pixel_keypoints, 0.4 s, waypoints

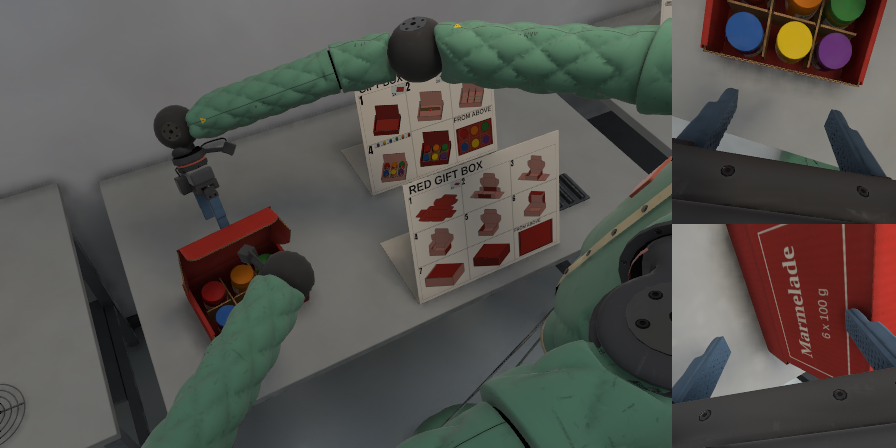R -261 -12 1131, 29 88 37, 48 20 -85, 110. L -125 157 1011, -23 34 91, 83 -43 36, 83. Base. Camera 1076, 4 -61 -80

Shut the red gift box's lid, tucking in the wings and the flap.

R361421499374488499390506499 L443598500 B500500500
